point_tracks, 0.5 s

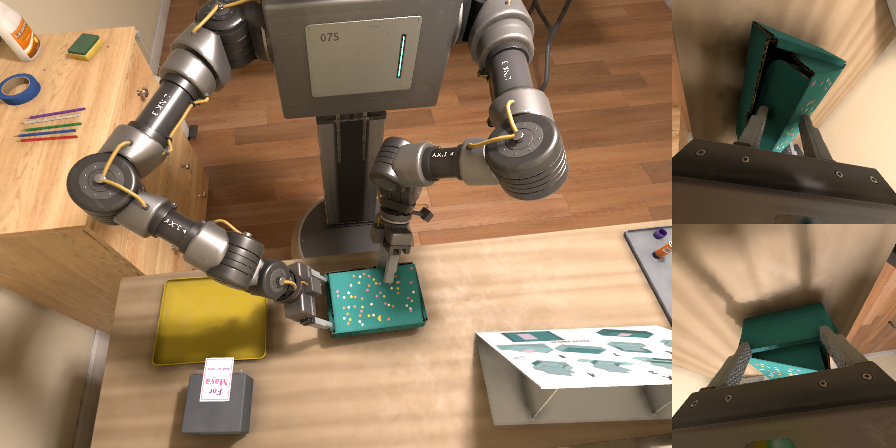R -29 177 892, 50 38 78, -13 -86 50, 96. L 111 106 895, -11 90 41, 21 43 -88, 45. Base. Camera 1775, -3 -49 -87
0: (290.8, 287.7, 0.798)
1: (325.0, 326.0, 0.863)
2: (319.3, 277.2, 0.921)
10: (392.9, 221.8, 0.845)
11: (388.6, 277.3, 0.866)
12: (379.5, 262.2, 0.923)
base: (0.000, 0.000, 0.000)

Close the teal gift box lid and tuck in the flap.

0: (291.9, 289.3, 0.804)
1: (325.3, 327.1, 0.870)
2: (319.4, 278.2, 0.927)
10: (395.6, 231.1, 0.829)
11: (385.7, 281.2, 0.883)
12: (377.2, 254.5, 0.938)
base: (0.000, 0.000, -0.001)
